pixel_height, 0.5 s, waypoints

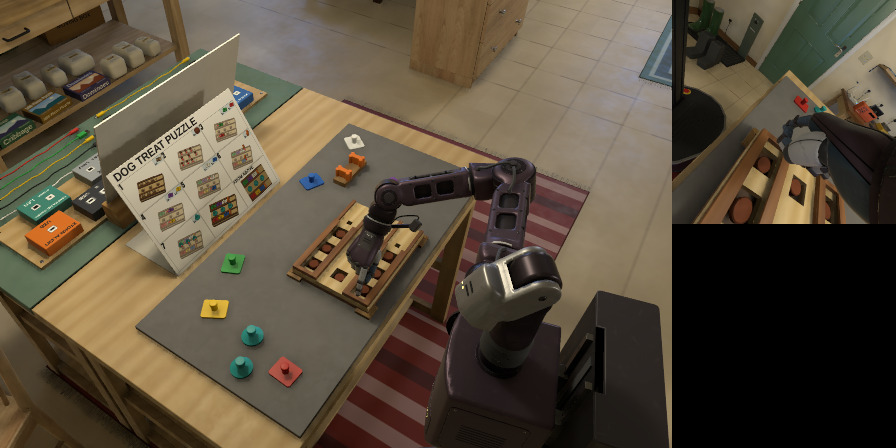R 70 1035 802, 0 100 0, -57 0 -82, 0, tips 28 65 80, 24 92 102, 5 34 54, -8 31 50, -19 32 47. Base. Camera 1120, 0 73 68, 100 0 0

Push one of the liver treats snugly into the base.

R375270049500516499500t500500500i500500500m500500500r500500500l501500500 B500500500
